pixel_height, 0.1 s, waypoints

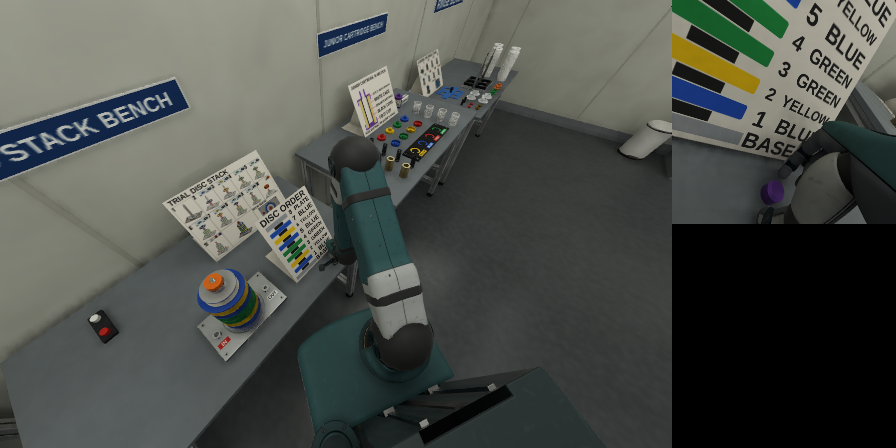R -15 833 472, 0 100 0, -31 0 95, 22, tips 15 21 124, 15 73 125, 6 43 74. Base. Camera 850, 0 79 62, 100 0 0

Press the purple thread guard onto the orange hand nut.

R332257017500500500499t500500500i500500500m500500500 B500500500
